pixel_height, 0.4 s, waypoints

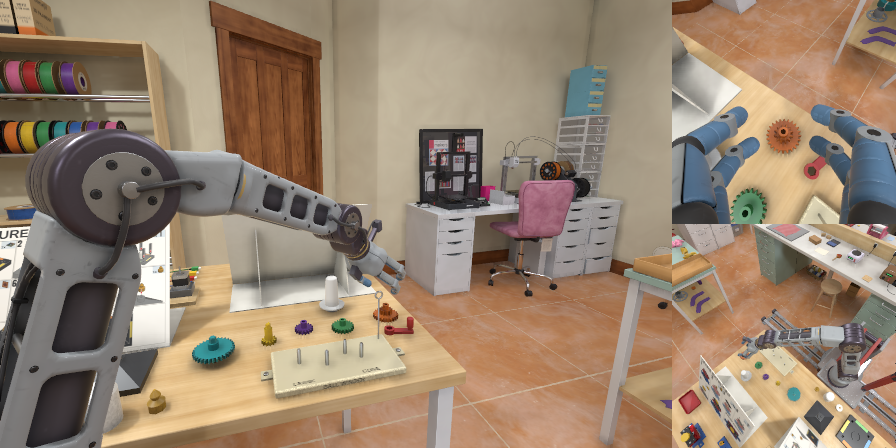R 108 313 751, 44 70 56, 79 0 -62, 63, tips 18 -44 147, 18 35 147, -18 35 147, -18 -35 147. Camera 424, 0 22 97, 100 2 0

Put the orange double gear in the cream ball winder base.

R386290070501519499472t500516500i500487500m500487500r500513500
